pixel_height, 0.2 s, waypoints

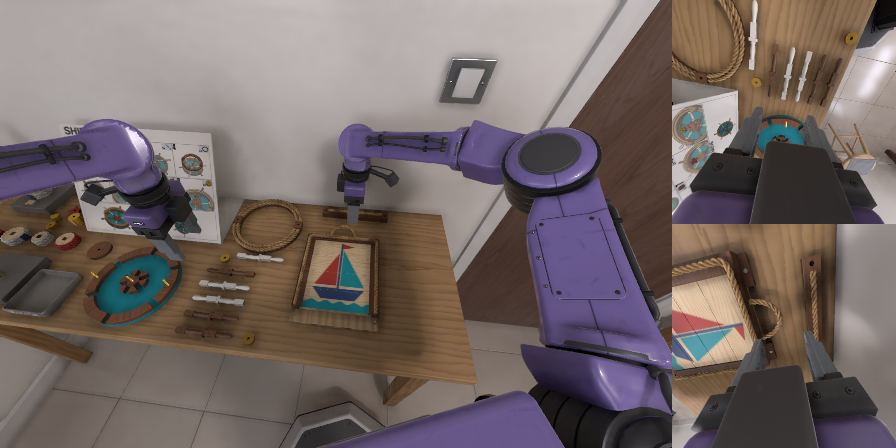R 49 510 499, 0 100 -1, 12 1 99, 56. L -308 411 317, 0 100 0, -11 0 -99, 59. Base. Camera 594, 0 75 66, 100 0 0

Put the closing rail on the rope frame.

R354205068501499500500 L184240183500499500500 B500500500
